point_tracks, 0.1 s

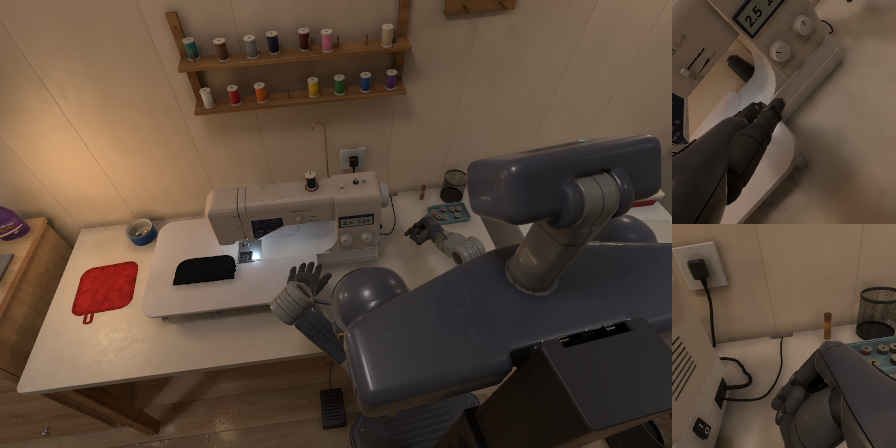R 229 31 1177, -65 28 71, 25 -81 54, 0, tips 21 44 80, 17 47 124, 6 43 74, -10 40 66, -22 39 60. L -66 205 983, -1 64 77, -10 77 -63, 29, tips 56 -104 74, 27 -143 96, 4 -153 102, -18 -145 98, -40 -123 85. Base. Camera 1749, -4 -64 -77
0: (439.3, 222.4, 1.092)
1: (406.8, 235.6, 1.172)
2: (407.7, 230.4, 1.182)
3: (0.021, 0.044, 0.080)
4: (0.017, 0.047, 0.124)
5: (0.006, 0.043, 0.074)
6: (-0.010, 0.040, 0.066)
7: (-0.022, 0.039, 0.060)
10: (308.1, 276.9, 0.890)
11: (308.6, 309.2, 0.967)
12: (311.2, 292.5, 0.999)
13: (0.056, -0.104, 0.074)
14: (0.027, -0.143, 0.096)
15: (0.004, -0.153, 0.102)
16: (-0.018, -0.145, 0.098)
17: (-0.040, -0.123, 0.085)
base: (0.000, 0.000, 0.000)

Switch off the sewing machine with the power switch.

0: (433.6, 228.5, 1.101)
1: (399.5, 240.1, 1.173)
2: (400.5, 235.0, 1.185)
4: (0.017, 0.048, 0.124)
5: (0.007, 0.044, 0.074)
10: (308.1, 276.9, 0.890)
11: (308.7, 309.1, 0.968)
12: (311.3, 292.5, 0.999)
14: (0.027, -0.144, 0.097)
15: (0.005, -0.153, 0.102)
17: (-0.040, -0.122, 0.085)
